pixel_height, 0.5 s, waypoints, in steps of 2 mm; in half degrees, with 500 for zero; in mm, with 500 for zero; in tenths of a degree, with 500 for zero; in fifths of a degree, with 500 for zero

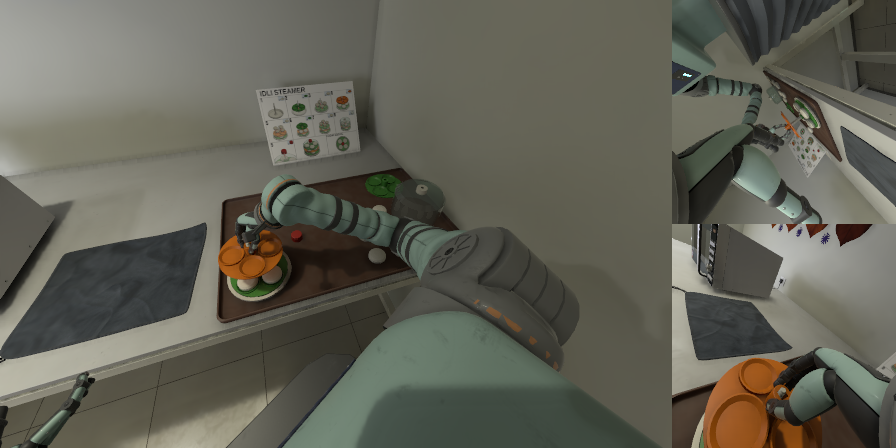R -206 425 323, -24 94 -22, -74 -3 67, 15, tips 13 26 104, 18 52 105, 3 55 105. L -420 410 36, -34 21 91, -94 0 -35, 81, tips 13 10 103, 18 -89 104, 3 -90 105. Base. Head -44 47. Camera 1550, 0 73 68, 100 -1 0

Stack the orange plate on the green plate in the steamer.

R250252548500500500486t500512496i500493498m500495498 L042397570t500500500i500500500m500500500 B500500500
